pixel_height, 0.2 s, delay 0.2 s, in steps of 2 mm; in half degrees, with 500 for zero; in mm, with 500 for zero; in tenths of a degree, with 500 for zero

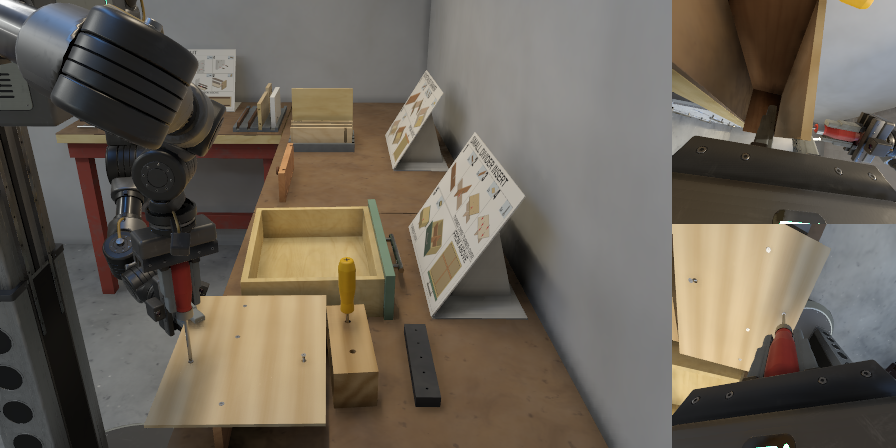R -232 463 724, 0 100 -1, -82 -1 -57, 27. L -244 582 827, 67 0 -75, 0 -100 0, 22. Base. Camera 1469, 0 42 91, 100 0 0

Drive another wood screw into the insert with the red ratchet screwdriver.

R182302500501387500473 L197324443500500500500 B500500500
